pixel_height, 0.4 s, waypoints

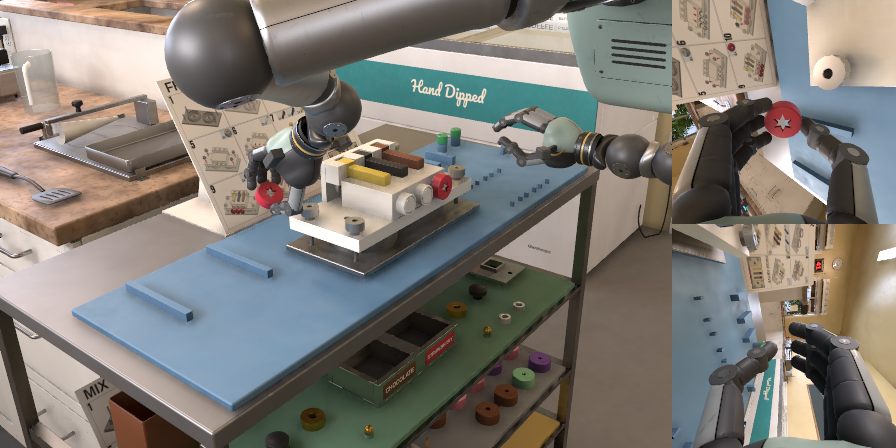R 308 436 1342, -75 0 66, 0 -100 0, 15, tips 0 -17 145, 23 15 147, 0 16 147, -23 14 146. L -121 437 1088, -46 72 52, 38 69 -62, 38, tips 0 27 145, 23 -22 146, 0 -29 147, -23 -21 146. Base. Camera 566, -2 42 91, 100 4 0

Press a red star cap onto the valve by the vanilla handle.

R506132130500500500501t500500501i500500500m500500500r500500500 L265200131520493513485t500492498i500501500m500511497r500501500 B500500500
